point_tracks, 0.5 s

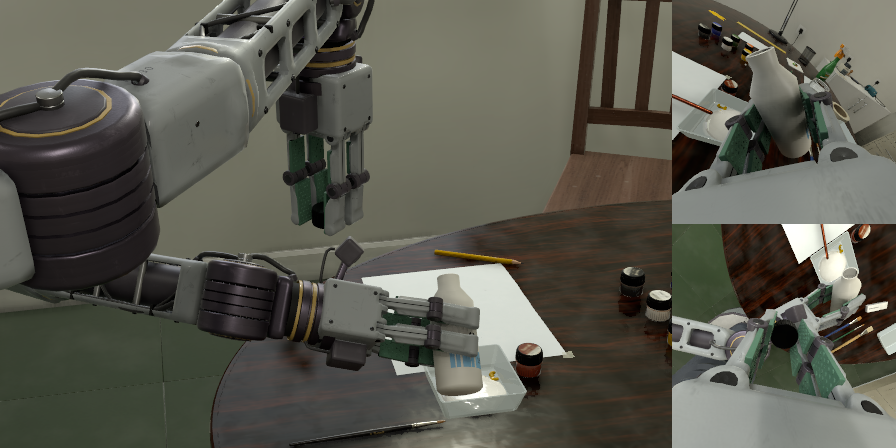R -9 -19 1034, 2 90 44, 78 25 -57, 30. L 123 120 1073, 97 18 15, 21 -37 -90, 46. Camera 695, -2 -90 -44
0: (322.6, 91.4, 0.981)
1: (307.2, 198.5, 1.048)
2: (345.3, 210.4, 1.020)
10: (341.4, 317.6, 1.055)
11: (461.9, 328.2, 1.043)
12: (442.1, 345.4, 1.103)

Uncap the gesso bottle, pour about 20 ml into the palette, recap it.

0: (322.9, 91.8, 0.981)
1: (311.8, 200.2, 1.044)
2: (341.0, 209.3, 1.023)
10: (286.5, 314.8, 1.080)
11: (400.5, 333.1, 1.054)
12: (396.6, 325.6, 1.110)
